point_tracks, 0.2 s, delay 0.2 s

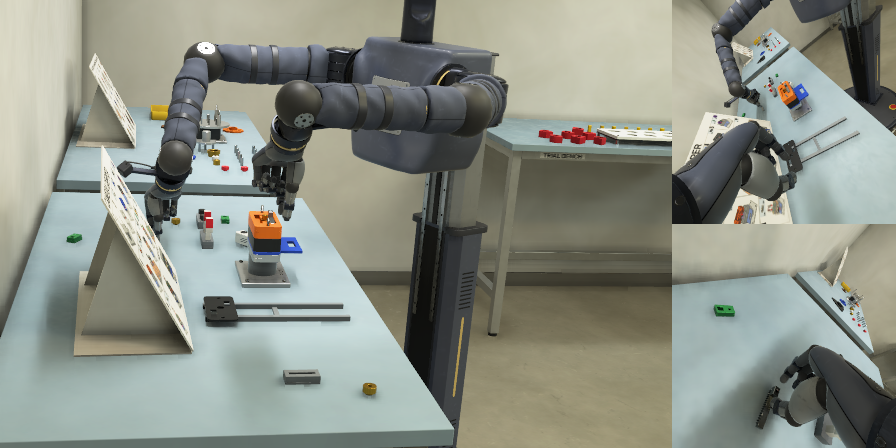R -404 22 2092, -8 96 27, -40 -28 88, 13, tips 15 27 124, 15 67 125, 6 43 74, -10 40 66, -22 39 59. L -87 -25 1587, -7 96 26, 29 27 -92, 9, tips 15 -29 124, 15 -64 125, 6 -43 74, -10 -40 66, -22 -39 60. Base. Camera 1490, 8 -96 -27
0: (155.0, 180.3, 2.060)
1: (155.2, 234.8, 2.077)
2: (151.9, 230.6, 2.106)
3: (0.015, 0.027, 0.124)
4: (0.015, 0.067, 0.125)
5: (0.006, 0.043, 0.074)
6: (-0.010, 0.040, 0.066)
7: (-0.022, 0.039, 0.059)
10: (287.6, 138.5, 1.556)
11: (285.5, 210.7, 1.574)
12: (281.3, 206.2, 1.601)
13: (0.015, -0.029, 0.124)
14: (0.015, -0.064, 0.125)
15: (0.006, -0.043, 0.074)
16: (-0.010, -0.040, 0.066)
17: (-0.022, -0.039, 0.060)
base: (0.000, 0.000, 0.000)

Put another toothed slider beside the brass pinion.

0: (154.5, 184.9, 2.063)
1: (155.1, 239.3, 2.080)
2: (151.9, 235.1, 2.109)
5: (0.006, 0.043, 0.073)
7: (-0.021, 0.039, 0.059)
10: (287.6, 138.5, 1.556)
11: (285.6, 210.7, 1.574)
12: (281.4, 206.1, 1.601)
13: (0.015, -0.030, 0.124)
15: (0.006, -0.044, 0.074)
17: (-0.021, -0.039, 0.060)
